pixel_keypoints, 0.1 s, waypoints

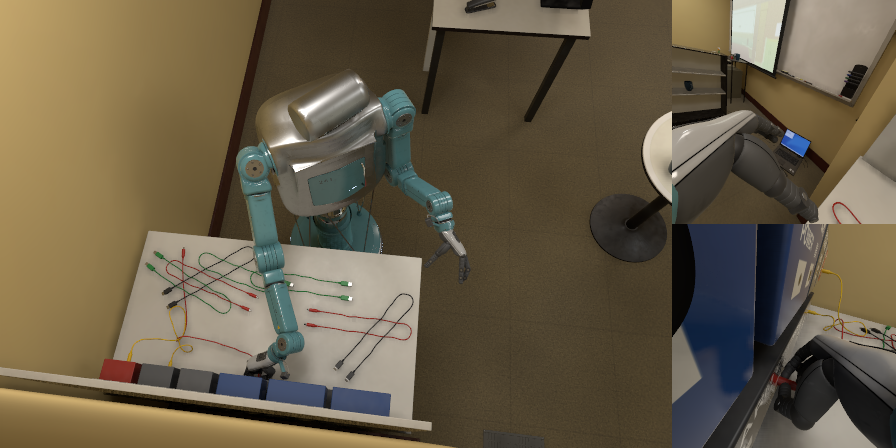R -253 519 1695, -3 79 61, -99 -11 9, 0, tips 13 37 105, 18 58 109, 7 46 62. L 348 155 1638, -35 90 27, -89 -41 21, 96, tips 15 12 123, 21 -106 124, 4 -106 125. Base. Camera 1781, -4 -38 -92

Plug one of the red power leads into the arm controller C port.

R421696501427732500418730500t506518489i504480486m500500500 L622522500590560500623583500 B500500500
